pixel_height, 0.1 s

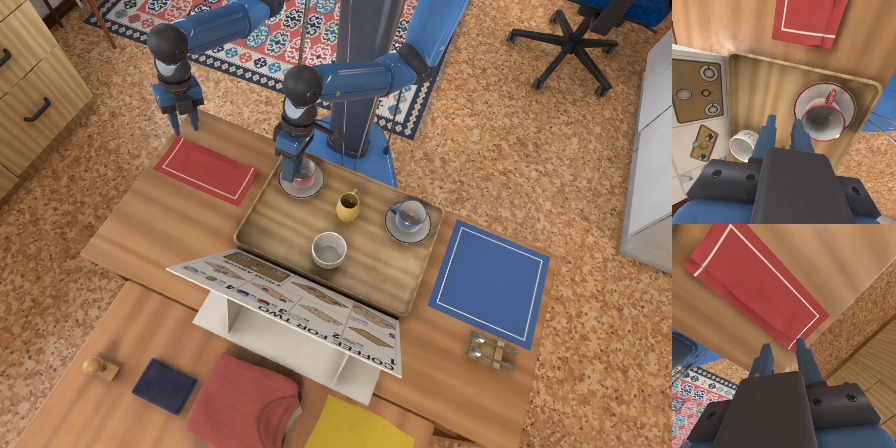R -311 823 630, -9 99 -13, -86 -14 -48, 34. L -47 803 498, -12 96 -26, 38 29 88, 24. Base. Camera 926, 6 91 42, 100 -7 0

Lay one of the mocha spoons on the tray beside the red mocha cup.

R186128102501516496500 L301180123502500499503 B500500500
